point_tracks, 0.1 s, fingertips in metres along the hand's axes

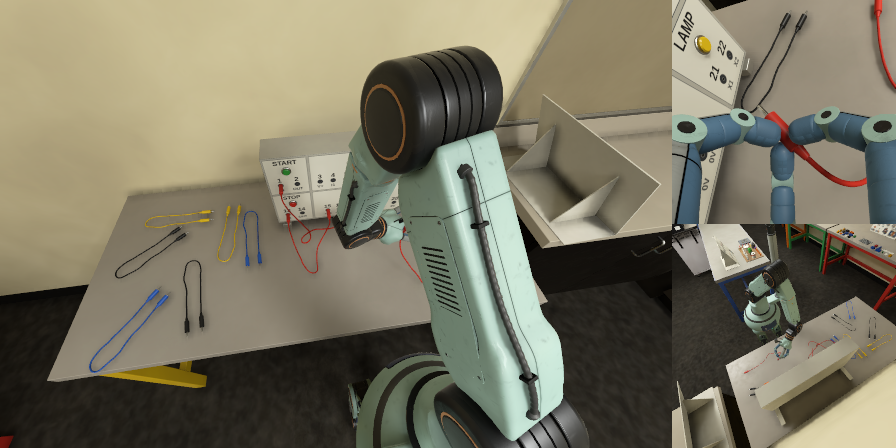R 212 6 754, 70 -2 72, -12 98 14, 9, tips 0 -12 131, 12 6 132, -12 5 132. Base. Head -9 54. Camera 762, 0 -58 -81
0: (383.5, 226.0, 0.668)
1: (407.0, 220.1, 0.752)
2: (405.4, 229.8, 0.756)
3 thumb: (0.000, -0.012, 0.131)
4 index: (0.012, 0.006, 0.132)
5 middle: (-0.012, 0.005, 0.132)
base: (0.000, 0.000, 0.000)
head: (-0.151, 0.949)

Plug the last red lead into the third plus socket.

0: (367.5, 227.8, 0.687)
1: (385.6, 219.0, 0.783)
2: (386.1, 225.5, 0.785)
3 thumb: (0.000, -0.011, 0.131)
4 index: (0.004, 0.005, 0.127)
5 middle: (-0.004, 0.004, 0.127)
head: (-0.148, 0.948)
